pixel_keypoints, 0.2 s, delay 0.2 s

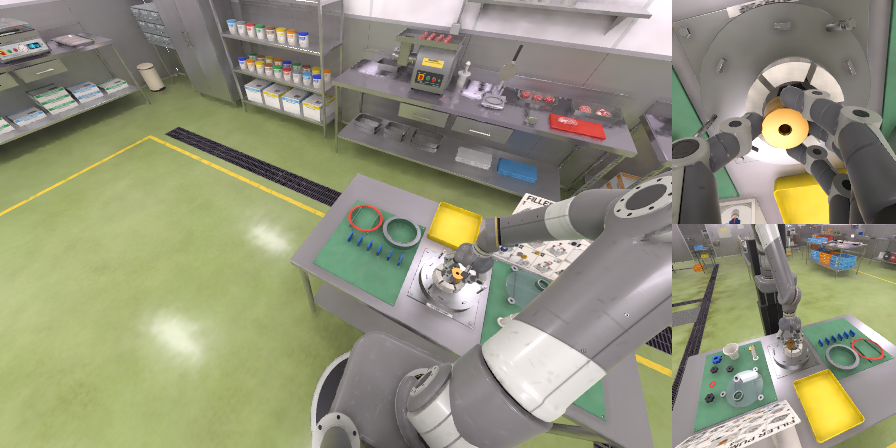R 468 190 859, 1 60 80, -71 -56 43, 42, tips 0 -32 175, 30 5 178, 0 33 178, -30 14 178. Base. Camera 910, 0 -60 -80

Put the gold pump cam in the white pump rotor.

R634552507625579510614567503t500516495i500499500m500486496r500491496 B500500500
